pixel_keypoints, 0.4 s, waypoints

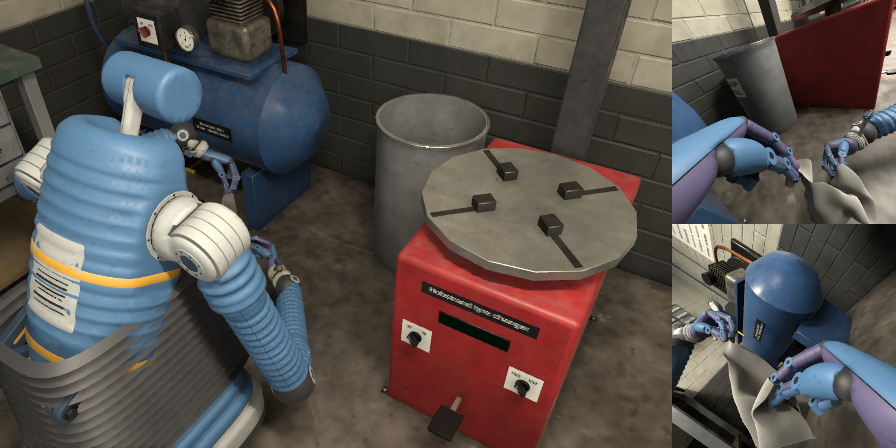R -325 65 2031, -93 -36 6, 28 -60 75, 0, tips 11 35 143, 25 41 142, 6 46 142, -9 36 57. L -375 -116 2012, 18 95 25, -95 23 -19, 0, tips 11 -38 143, 21 -47 141, 5 -49 143, -9 -36 58. Camera 1584, -1 -78 -62

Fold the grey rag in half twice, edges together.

R431535492396528486398520490t508543489i491483489m499480487r500499500 L383397500388449500394447500t508457489i497518491m500521487r500501500
